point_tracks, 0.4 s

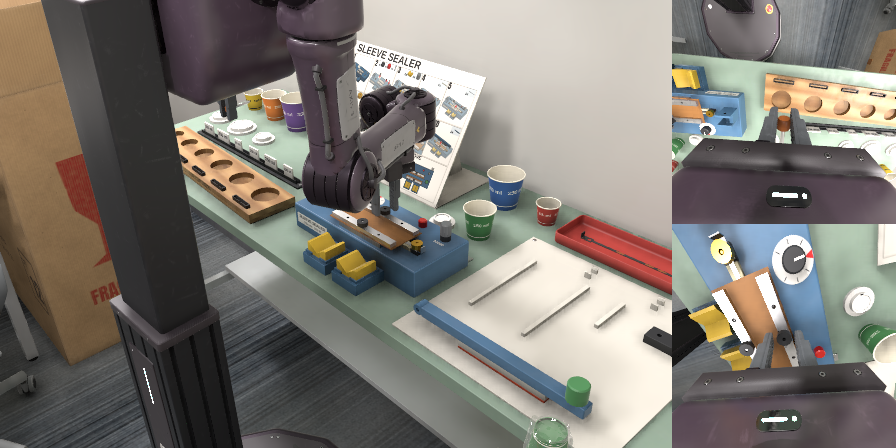R 97 -35 1358, 6 85 52, 90 -27 33, 30. L -225 -234 1438, 6 85 52, -64 -37 68, 17. Base. Camera 779, -6 -85 -52
0: (382.4, 150.2, 1.296)
1: (372.9, 208.6, 1.350)
2: (395.0, 202.1, 1.366)
10: (219.3, 55.1, 1.376)
11: (223.0, 109.1, 1.451)
12: (232.3, 113.6, 1.426)
base: (0.000, 0.000, 0.000)

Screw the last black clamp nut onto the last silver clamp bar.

0: (382.8, 150.4, 1.296)
1: (379.9, 206.9, 1.355)
2: (388.8, 204.3, 1.362)
10: (219.4, 55.1, 1.376)
11: (225.1, 110.1, 1.445)
12: (230.2, 112.5, 1.432)
